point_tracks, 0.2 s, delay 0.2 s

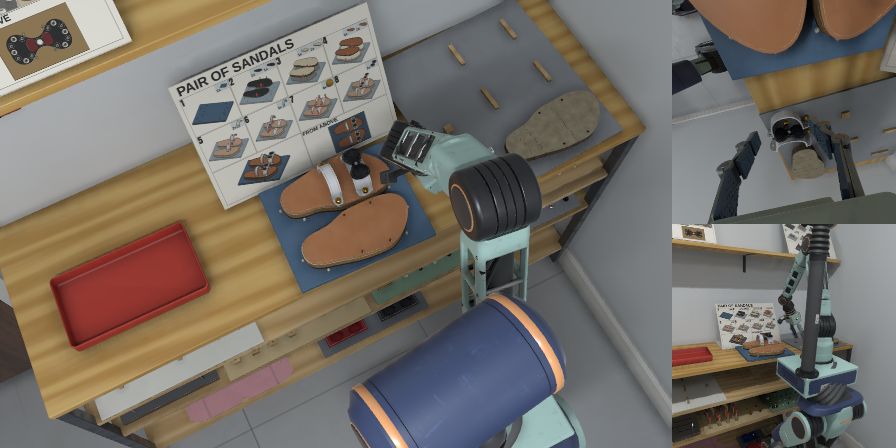R 240 -89 1485, 45 15 88, -46 -80 37, 83. Base. Camera 1428, -5 -39 -92
0: (434.8, 165.4, 1.380)
1: (468.5, 198.8, 1.466)
2: (441.4, 158.5, 1.505)
base: (0.000, 0.000, 0.000)

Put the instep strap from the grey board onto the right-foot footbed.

0: (445.2, 167.6, 1.410)
1: (479.9, 198.2, 1.495)
2: (453.0, 158.6, 1.533)
